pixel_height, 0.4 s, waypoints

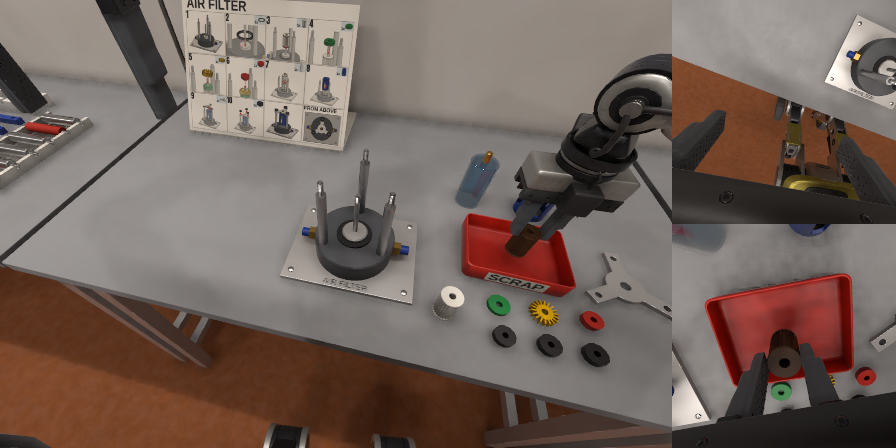R 303 342 277, 0 100 0, 97 0 -23, 31. L -204 114 233, 0 100 0, 100 0 -9, 110. Base. Head 5 50. Camera 428, 0 77 64, 100 0 0

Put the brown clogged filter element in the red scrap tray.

R524235067500500500493 L091096314 B500500500 E500499
